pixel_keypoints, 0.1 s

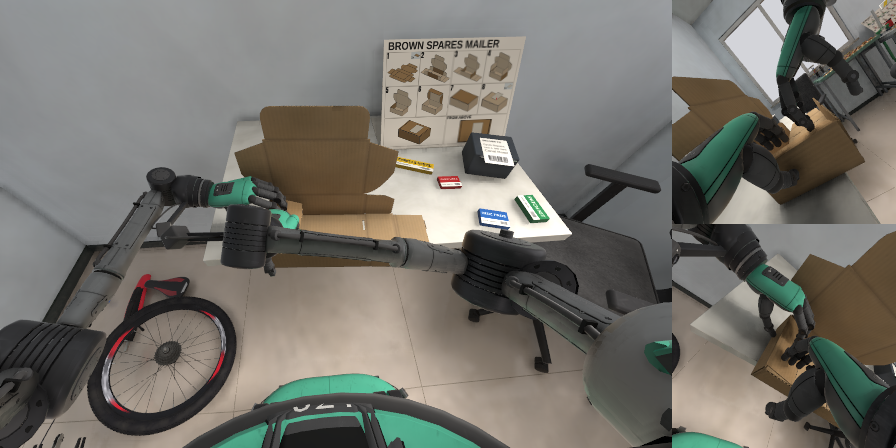R -124 55 516, -1 63 78, -2 -78 63, 70, tips 15 4 124, 21 89 126, 4 89 125, -12 89 121, -27 88 110. L -147 -13 590, 61 46 65, -79 38 48, 45, tips 15 -17 124, 21 -77 125, 4 -77 125, -12 -78 122, -27 -79 109. Base. Head -5 48. Camera 535, 1 -60 -80

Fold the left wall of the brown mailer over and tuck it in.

R422481487433569496438507496t500500500i501501499m500500500r500500500l499503498 L393448500428498500445484509t500500500i500500500m500501500r500500500l500500500 B500500500
